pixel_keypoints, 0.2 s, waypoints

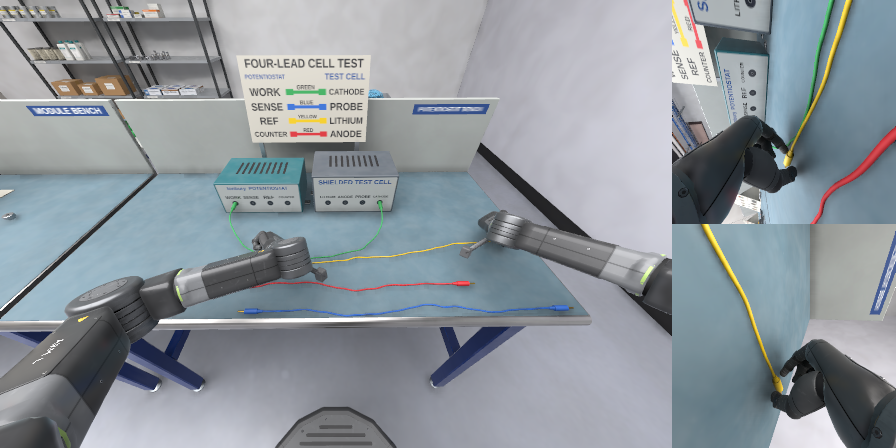R 503 44 693, 70 47 54, -11 -67 73, 14, tips 15 26 124, 15 67 125, 7 43 74, -10 40 66, -22 39 59. L -215 104 633, -71 51 48, 0 69 -73, 11, tips 15 -28 125, 15 -65 125, 6 -44 74, -10 -40 66, -21 -39 60. Base. Head 0 40. Camera 522, 0 -73 -68

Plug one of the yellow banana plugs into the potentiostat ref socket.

R647493503663525508658516498t500500500i500501500m500500500r500500500l500501500 L449523507422562502426545511t500500500i500500500m500500500r500500500l500500500 B500500500
